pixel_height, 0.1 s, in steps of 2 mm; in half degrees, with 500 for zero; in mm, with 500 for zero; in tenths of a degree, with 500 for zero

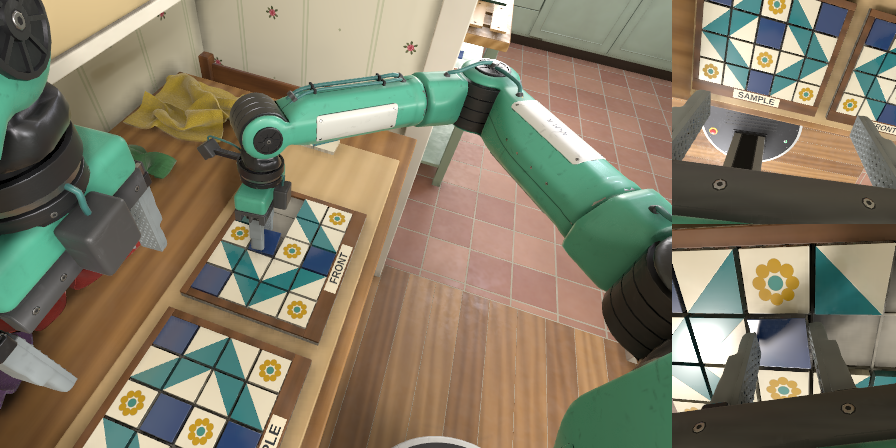R -77 549 407, -2 99 -15, 20 15 97, 39. L -148 280 139, 0 100 0, 25 0 97, 110. Base. Camera 1435, 7 78 62, 100 -9 0

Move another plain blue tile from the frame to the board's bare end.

R263233439499500500499 L107297577 B500500500
